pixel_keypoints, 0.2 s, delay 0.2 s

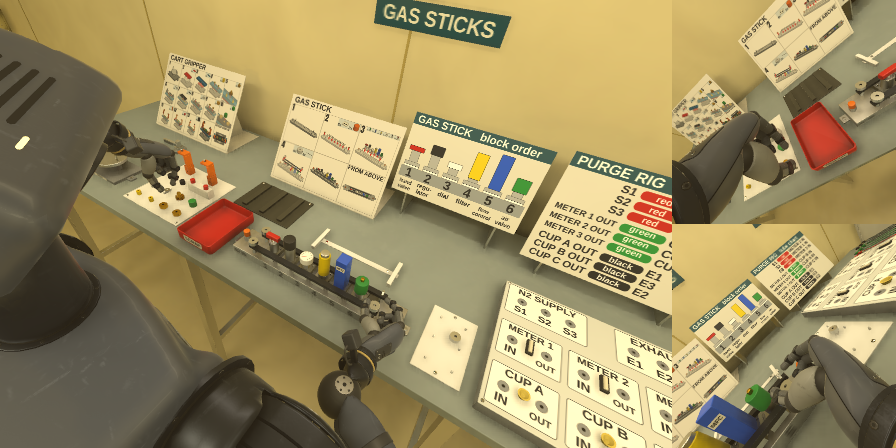R 93 174 710, -9 -49 87, 100 -2 9, 18, tips 15 24 124, 15 70 125, 6 44 74, -10 40 65, -22 39 59. L -418 -98 795, -7 75 66, -51 54 -67, 8, tips 15 -30 124, 15 -64 125, 6 -43 74, -10 -40 66, -22 -39 59. Base. Camera 1520, 8 -75 -66

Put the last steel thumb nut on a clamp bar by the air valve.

R588663471552625488571617493t500498500i500502500m500500501r500500500l501500500 L316372500t500500500i500500500m500500501r500500500l500500500 B500500500
